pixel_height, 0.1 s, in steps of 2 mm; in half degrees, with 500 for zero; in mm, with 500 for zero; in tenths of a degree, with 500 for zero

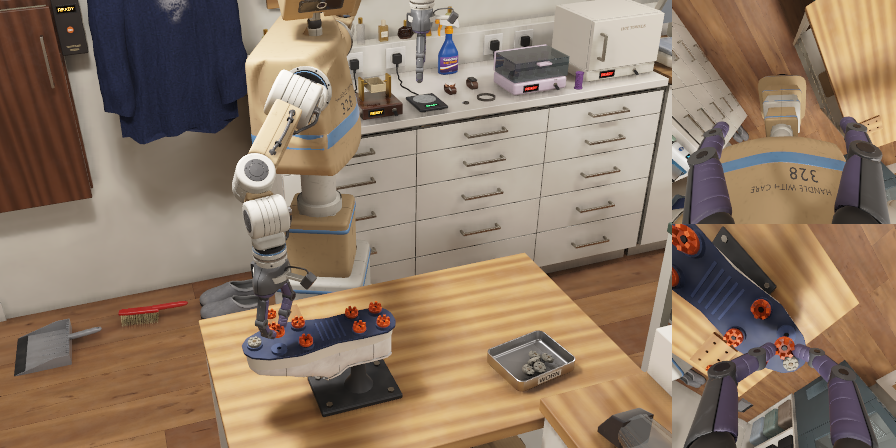R -145 861 1130, 0 100 1, -48 1 -88, 18, tips 0 -17 145, 0 18 146. L 186 611 1838, 0 100 0, -14 0 -99, 126, tips 0 75 146, 0 -74 147. Base. Camera 1880, -2 50 87, 100 4 0

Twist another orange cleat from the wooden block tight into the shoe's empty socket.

R277333502499500500486t500518492i500474488 L420066634
